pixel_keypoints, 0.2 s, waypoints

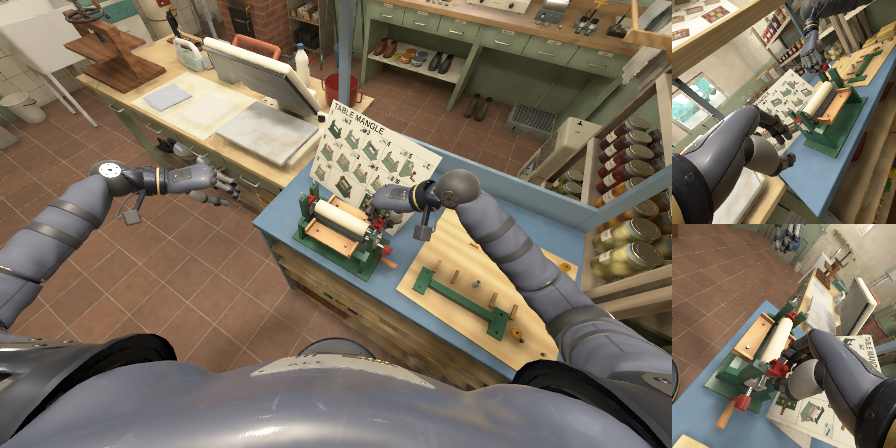R 114 -6 623, -4 48 87, -86 -47 21, 18, tips 15 30 124, 21 63 125, 4 63 126, -12 63 122, -28 71 111. L -275 -65 621, 41 34 85, -84 50 20, 20, tips 15 -30 125, 24 -64 126, 7 -64 126, -10 -40 66, -22 -39 59. Base. Camera 747, 0 -52 -85

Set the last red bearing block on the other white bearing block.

R554459508546500510539494505t501511497i500493498m500495498r500500500l500499500 L350426499387468501400454498t500501500i500500500m500500500r500500499l500500500 B500500500
